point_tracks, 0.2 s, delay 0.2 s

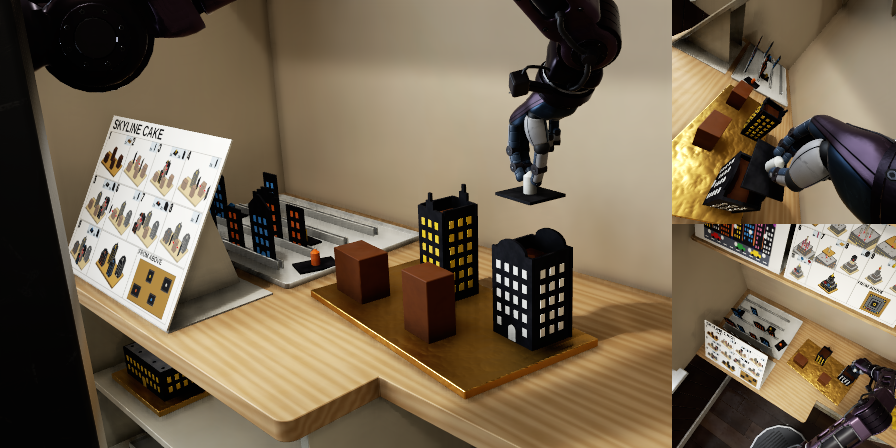R 241 -62 950, 7 95 32, -26 -29 92, 12, tips 13 26 104, 20 51 105, 6 50 106, -8 34 54, -18 33 49. Base. Camera 486, -8 -95 -31
0: (530.5, 75.8, 0.911)
1: (536.0, 176.1, 0.935)
2: (523.4, 170.2, 0.964)
3: (0.013, 0.026, 0.104)
4: (0.020, 0.051, 0.105)
5: (0.006, 0.050, 0.106)
6: (-0.008, 0.034, 0.054)
7: (-0.018, 0.033, 0.049)
base: (0.000, 0.000, 0.000)

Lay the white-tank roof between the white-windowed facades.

0: (528.9, 76.9, 0.919)
1: (534.0, 176.3, 0.943)
2: (522.8, 171.2, 0.969)
3: (0.012, 0.029, 0.104)
5: (0.005, 0.048, 0.105)
6: (-0.009, 0.034, 0.055)
base: (-0.005, 0.001, -0.012)
